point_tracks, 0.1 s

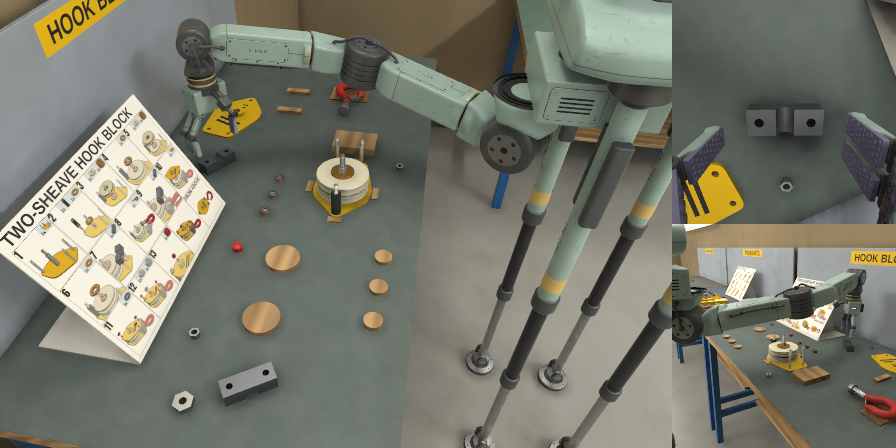R -290 -200 1219, 2 73 68, -68 51 -53, 104. Base. Camera 1603, 0 -73 -68
0: (204.2, 94.1, 1.137)
1: (234.3, 128.9, 1.252)
2: (192.4, 150.7, 1.186)
base: (0.000, 0.000, 0.000)

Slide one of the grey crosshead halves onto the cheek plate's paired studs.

0: (204.4, 103.0, 1.154)
1: (233.5, 136.2, 1.269)
2: (192.5, 158.4, 1.203)
